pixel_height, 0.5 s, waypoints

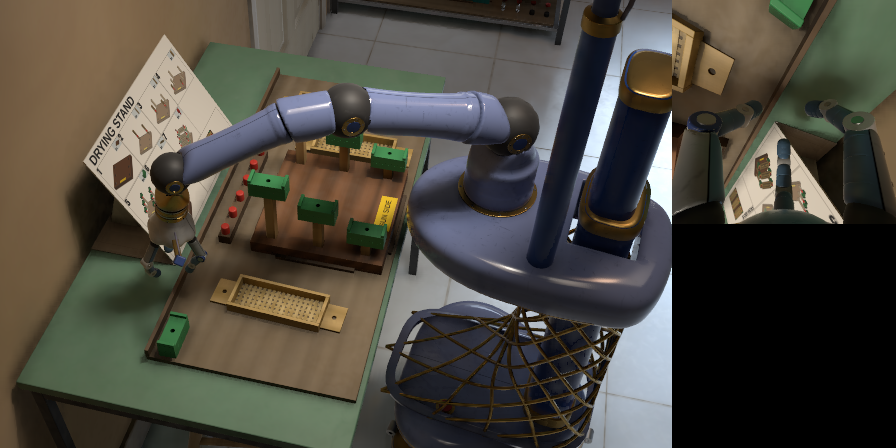R -322 1329 1121, -14 99 3, -96 -14 24, 56, tips 0 -36 147, 31 18 146, -31 18 146. Base. Camera 1420, 0 74 68, 100 0 0

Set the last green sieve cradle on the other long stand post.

R170261091500500500501t500501500i501500500m500500500 B473562500
